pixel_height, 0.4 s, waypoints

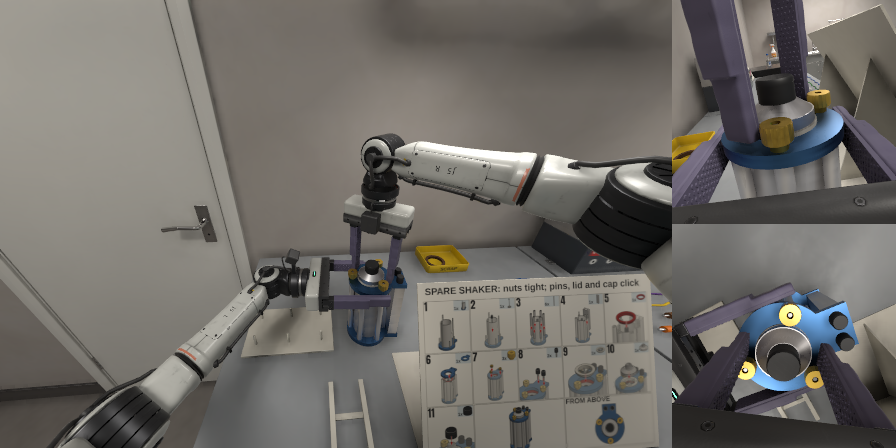R 82 341 400, 0 100 0, 86 0 -51, 72. L 102 373 396, 100 0 0, 0 0 -100, 100. Base. Camera 537, 0 48 88, 100 0 0

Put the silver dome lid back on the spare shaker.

R371268199500500500498 L379281164500500500514 B500500500
